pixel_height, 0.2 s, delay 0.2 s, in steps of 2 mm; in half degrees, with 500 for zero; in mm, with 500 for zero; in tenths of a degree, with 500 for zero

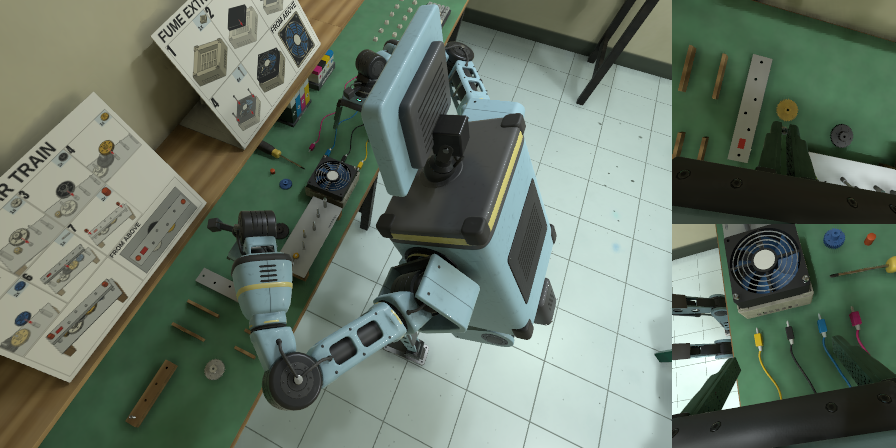R 54 989 877, -23 86 -45, -90 -1 44, 110. L -234 928 429, -34 93 16, 43 0 90, 8. Base. Camera 1892, 0 88 48, 100 0 0

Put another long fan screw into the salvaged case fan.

R352130452 L263223482501520500492 B500500500
